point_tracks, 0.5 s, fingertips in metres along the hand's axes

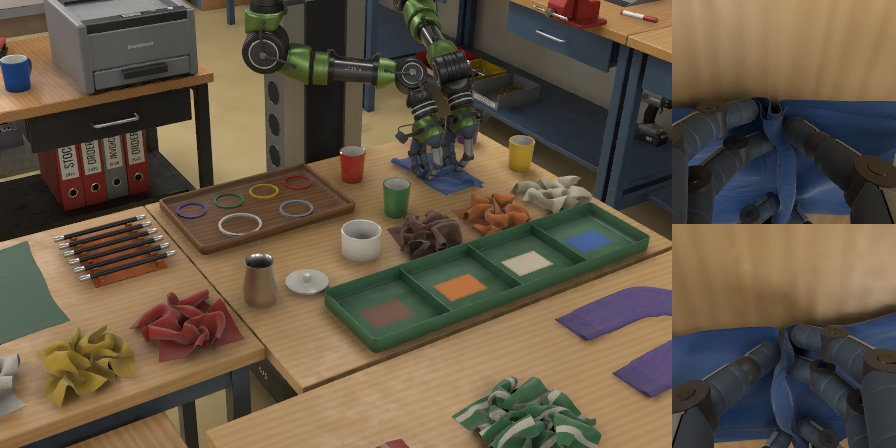R 219 -123 2174, 3 85 52, -53 -43 73, 4, tips 0 -11 145, 12 14 146, -12 7 147. L 296 -146 2215, -5 88 48, 48 44 -76, 11, tips 0 8 146, 12 -26 146, -12 -13 147. Base. Camera 1003, 1 -86 -50
0: (427.2, 126.9, 2.111)
1: (429.0, 174.0, 2.165)
2: (422.9, 170.1, 2.183)
3 thumb: (0.000, -0.011, 0.145)
4 index: (0.012, 0.014, 0.146)
5 middle: (-0.012, 0.007, 0.147)
10: (461.6, 117.9, 2.158)
11: (459.4, 166.0, 2.204)
12: (452.2, 161.1, 2.227)
13 thumb: (0.000, 0.008, 0.146)
14 index: (0.012, -0.026, 0.146)
15 middle: (-0.012, -0.013, 0.147)
base: (0.000, 0.000, 0.000)

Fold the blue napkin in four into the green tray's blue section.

0: (426.6, 127.8, 2.112)
1: (427.6, 174.6, 2.168)
2: (422.6, 171.3, 2.182)
3 thumb: (0.000, -0.010, 0.145)
4 index: (0.012, 0.006, 0.147)
5 middle: (-0.012, 0.003, 0.147)
10: (461.3, 119.0, 2.161)
11: (457.9, 166.1, 2.210)
12: (453.1, 162.9, 2.226)
13 thumb: (0.000, -0.007, 0.138)
14 index: (0.012, -0.012, 0.143)
15 middle: (-0.012, 0.004, 0.141)
